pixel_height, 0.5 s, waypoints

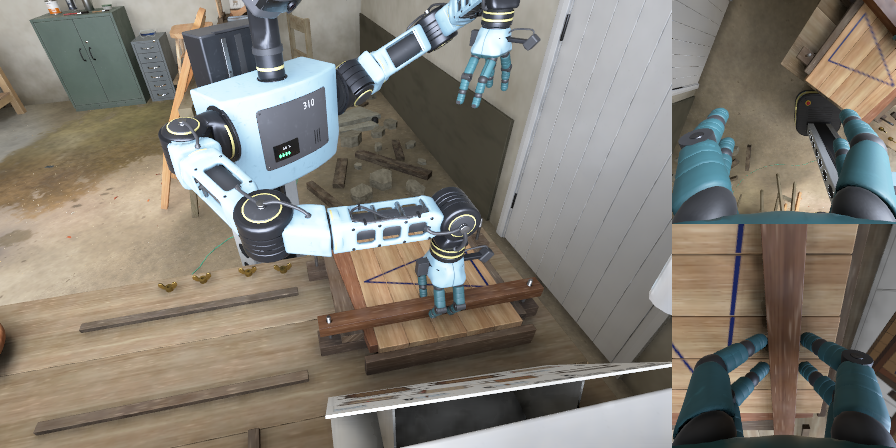R 169 592 483, -1 100 0, 18 0 -98, 33, tips 18 -25 130, 19 24 131, -19 24 131, -19 -25 131. L 319 305 845, 0 100 0, -71 0 -70, 112, tips 19 66 131, 19 -66 131, -19 -66 131, -19 66 131. Base. Camera 676, -4 62 78, 100 6 0

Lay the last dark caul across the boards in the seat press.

R417291134499501499506t501497501i500504500m500503500r500497500 L482090371500500500500 B500500500
